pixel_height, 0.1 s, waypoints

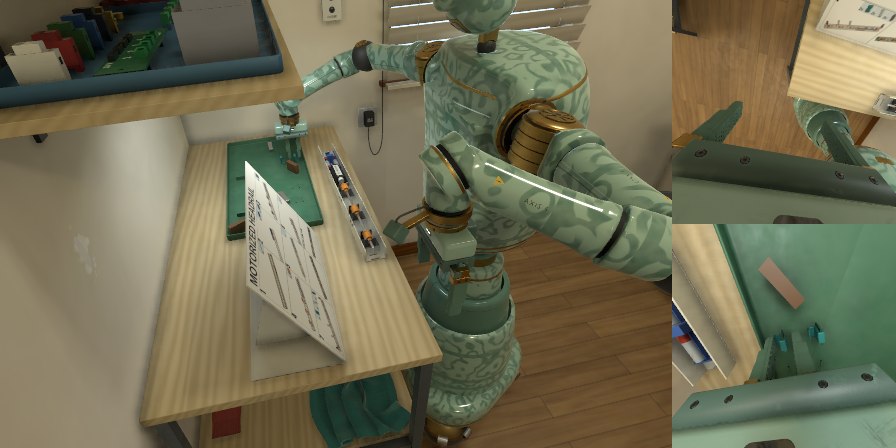R -194 699 1325, -1 100 -1, -98 -1 -20, 23. L 136 487 467, 0 100 -1, -21 1 98, 110. Base. Camera 735, -4 61 79, 100 6 0

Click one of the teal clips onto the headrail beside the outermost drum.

R293153036500500500477 L437279247501500500500 B500500500
